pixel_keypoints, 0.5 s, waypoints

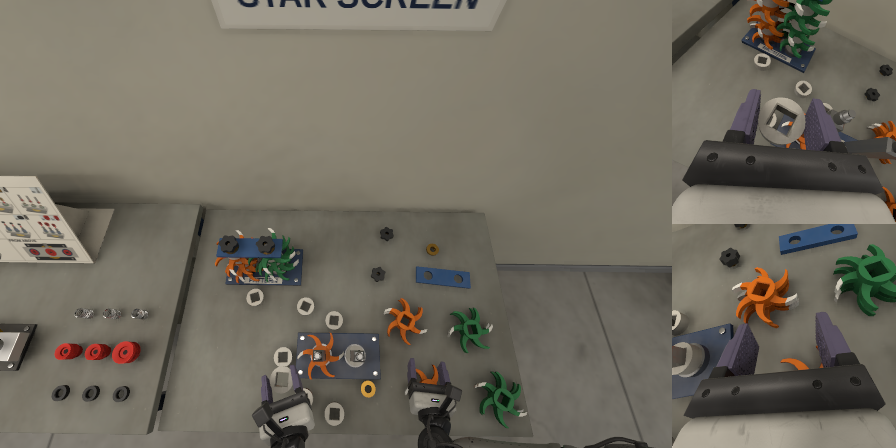R 233 370 740, 9 -62 78, 99 10 -4, 67. L -118 332 614, -29 -58 76, 95 -30 14, 51. Base. Head 0 66. Camera 918, 0 -41 -91

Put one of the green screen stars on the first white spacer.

R637743535609667531642674529 L490794473487691476459710476 B500500500 E500500
